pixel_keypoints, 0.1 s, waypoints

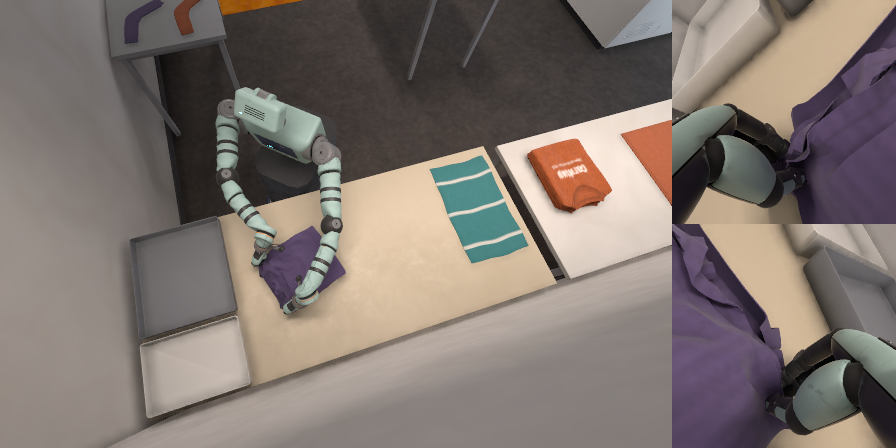R -328 169 1433, 4 27 96, -65 74 -18, 2, tips 13 34 102, 16 49 104, 3 49 104. L -185 355 1368, 6 28 96, 82 -56 11, 3, tips 15 -35 103, 18 -51 105, 4 -49 105. Base. Camera 1430, 3 -34 -94

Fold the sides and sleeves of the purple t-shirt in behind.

R419549501427554500426557502t505529484i500478490m501489495 L450621501457621500455623501t502472484i498522490m500510495 B500500500
